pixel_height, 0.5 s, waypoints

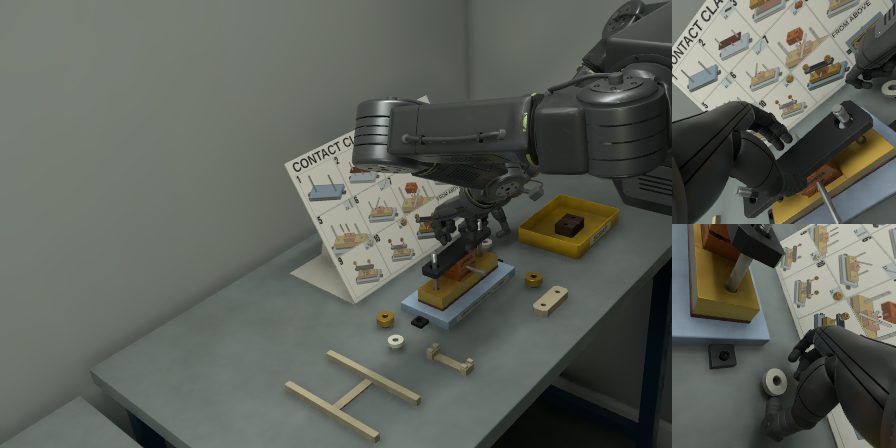R 219 810 1354, 0 100 0, -100 0 -2, 30, tips 13 10 91, 13 69 91, 5 37 63, -9 33 56, -18 33 50. L 143 718 1205, -3 100 2, 73 3 -69, 37, tips 12 -13 105, 19 -62 105, 5 -62 106, -9 -36 47, -18 -35 43. Base. Camera 832, -5 48 88, 99 11 0

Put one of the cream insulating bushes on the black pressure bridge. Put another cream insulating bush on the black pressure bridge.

R484239022500500500501t500500500i500500500m500499500r500500500l500500500 L456239118500500500515t500506500i500491500m500491499r500502508l500501504 B500500500
